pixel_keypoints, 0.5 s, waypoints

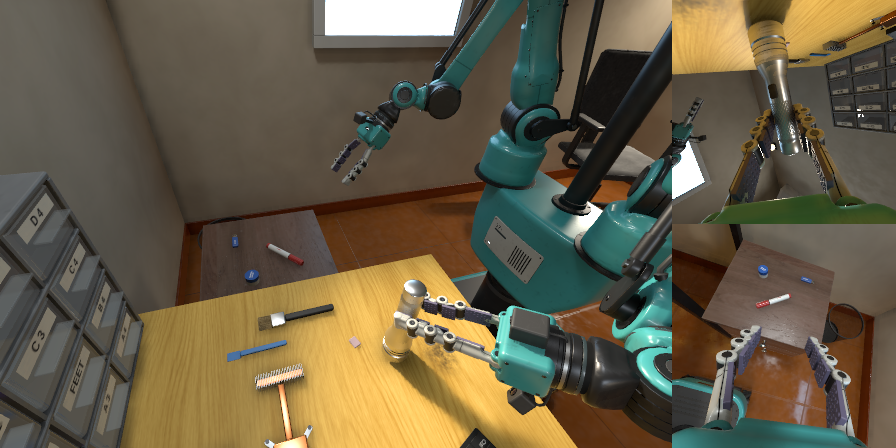R 19 -148 868, -61 74 29, -39 -60 70, 68. L 109 125 428, -84 -16 51, -51 52 -68, 28. Camera 1228, 4 -77 -64

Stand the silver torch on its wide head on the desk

R532371500 L671677504565667471585600533
